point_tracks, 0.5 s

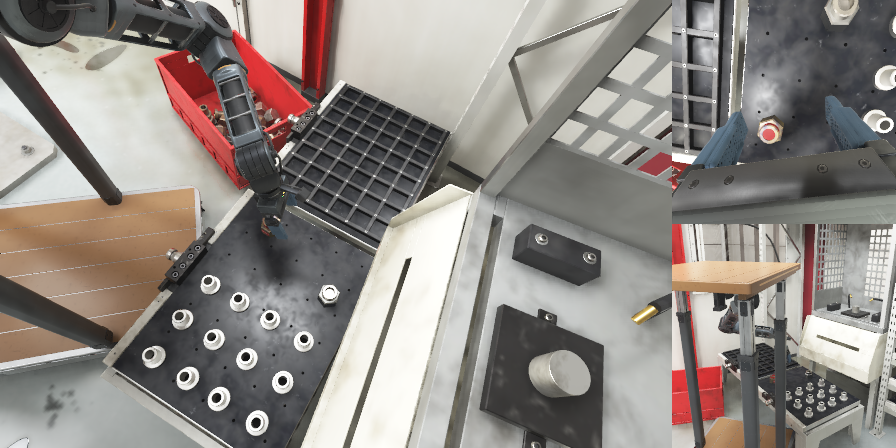R -130 -15 946, 18 53 83, -18 85 -50, 94. Camera 1342, 11 -48 -87
0: (270.6, 189.7, 0.846)
1: (290.5, 199.5, 0.974)
2: (279.9, 236.0, 0.918)

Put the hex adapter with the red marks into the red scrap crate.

0: (254.9, 188.0, 0.937)
1: (270.9, 195.8, 1.068)
2: (262.6, 229.5, 1.013)
